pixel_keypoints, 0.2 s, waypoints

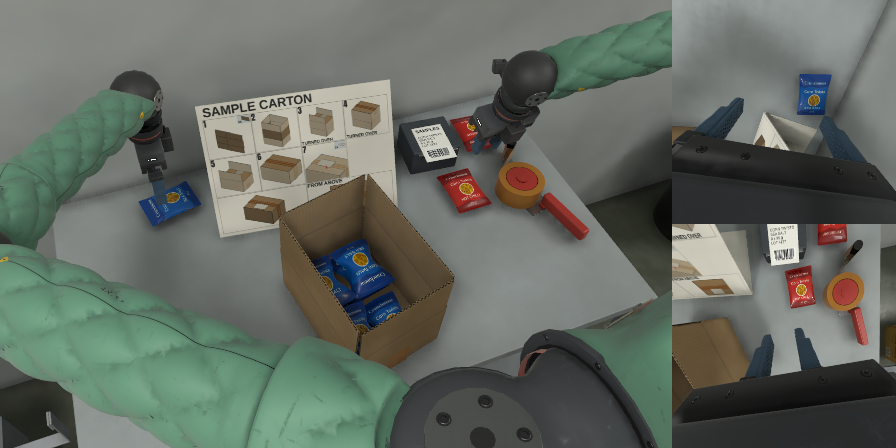R 291 -154 1161, -11 39 91, 92 -30 24, 31. L -362 -93 1202, -7 62 78, -36 -75 56, 107. Base. Camera 1110, 2 -60 -80

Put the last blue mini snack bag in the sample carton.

R671328501637386500659375501 L305368536308399532327463536 B500500500
